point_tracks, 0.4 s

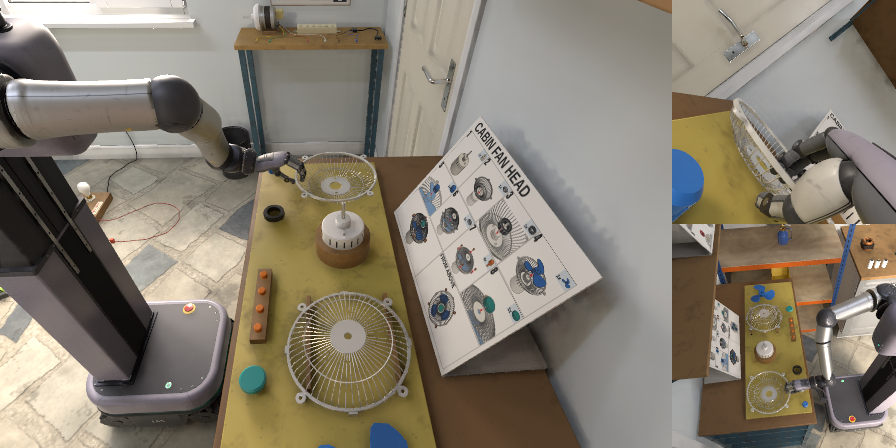R -103 -125 975, 61 55 57, 79 -47 -39, 20, tips 13 22 104, 18 54 106, 3 55 105, -10 55 102. Base. Camera 630, 1 -72 -69
0: (263.4, 145.6, 0.906)
1: (290.4, 179.8, 0.983)
2: (301.7, 171.9, 0.967)
3: (0.013, 0.022, 0.104)
4: (0.018, 0.054, 0.106)
5: (0.003, 0.055, 0.105)
6: (-0.010, 0.055, 0.102)
base: (0.000, 0.000, 0.000)

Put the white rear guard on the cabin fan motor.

0: (263.4, 145.6, 0.906)
1: (292.4, 178.5, 0.980)
2: (299.8, 173.3, 0.970)
3: (0.013, 0.028, 0.104)
4: (0.018, 0.044, 0.106)
5: (0.004, 0.047, 0.105)
6: (-0.010, 0.046, 0.102)
